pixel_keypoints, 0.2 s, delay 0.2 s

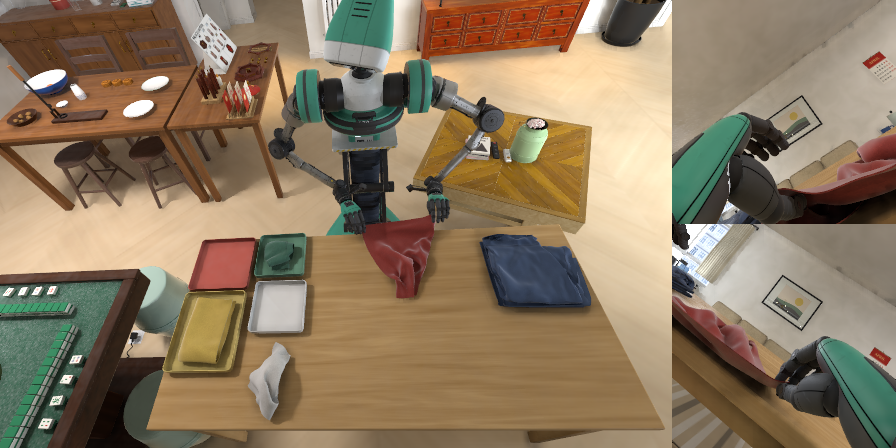R 105 25 1349, 31 95 8, 16 3 -99, 0, tips 14 53 122, 21 65 125, 4 65 125, -12 63 121, -27 65 109. L 383 -9 1272, -7 97 -23, 13 24 96, 56, tips 15 -11 124, 21 -82 125, 4 -83 125, -13 -83 122, -28 -85 109. Base. Camera 1108, -9 -61 -79

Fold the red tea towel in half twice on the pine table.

Rt501502499i500498500m500500500r500500500l500500500 L597452499t500500500i500500500m500500500r500500500l500500500 B500500500
